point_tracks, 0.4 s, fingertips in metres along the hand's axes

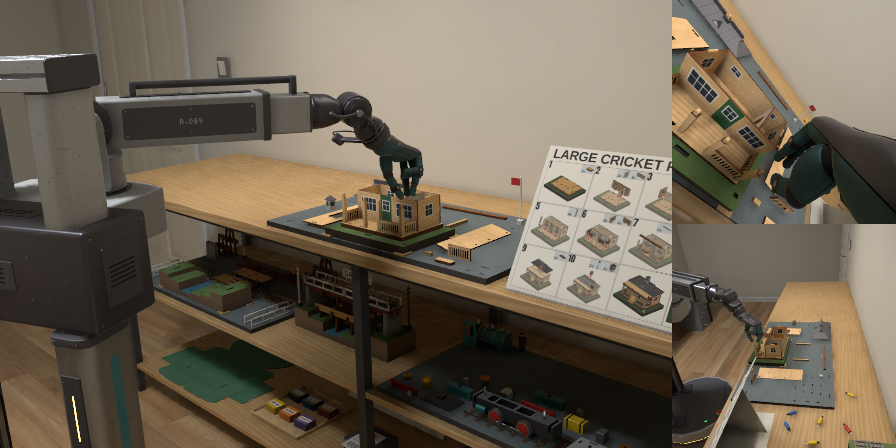R 154 -72 1710, 23 97 9, 74 -23 63, 15, tips 14 33 122, 24 63 123, 7 63 123, -9 31 79, -18 32 70. Base. Camera 550, -5 -96 -27
0: (392.0, 138.4, 1.699)
1: (398.4, 192.4, 1.699)
2: (409.0, 189.3, 1.720)
3 thumb: (0.014, 0.033, 0.122)
4 index: (0.024, 0.063, 0.123)
5 middle: (0.007, 0.063, 0.123)
6 ring: (-0.009, 0.031, 0.079)
7 little: (-0.018, 0.032, 0.070)
base: (0.000, 0.000, 0.000)

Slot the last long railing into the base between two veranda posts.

0: (426.1, 156.3, 1.653)
1: (433.0, 211.7, 1.653)
2: (443.2, 208.3, 1.674)
3 thumb: (0.015, 0.033, 0.122)
4 index: (0.024, 0.062, 0.123)
5 middle: (0.007, 0.062, 0.123)
6 ring: (-0.009, 0.031, 0.077)
7 little: (-0.017, 0.032, 0.070)
